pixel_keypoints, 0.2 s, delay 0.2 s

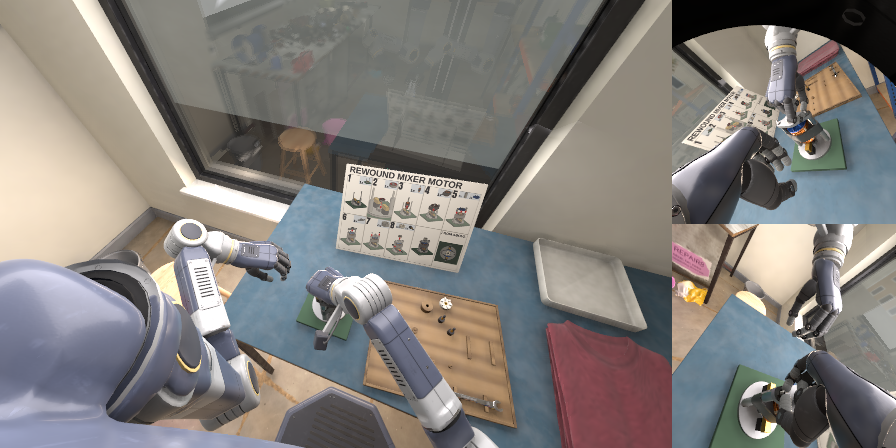R -28 197 656, 8 54 84, -78 -49 39, 0, tips 15 39 105, 19 56 107, 7 44 63, -10 42 56, -21 41 51. L -159 140 674, 20 59 78, -97 23 7, 19, tips 15 -30 125, 21 -64 125, 4 -65 126, -12 -65 122, -28 -67 109. Base. Camera 764, 0 -63 -77

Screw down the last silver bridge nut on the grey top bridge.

R480589501490618497485610500t504515491i503485491m500501500r500500500l500501500 L419543499432580499446575499t500500500i500500500m500500501r500500500l500500500 B500500500
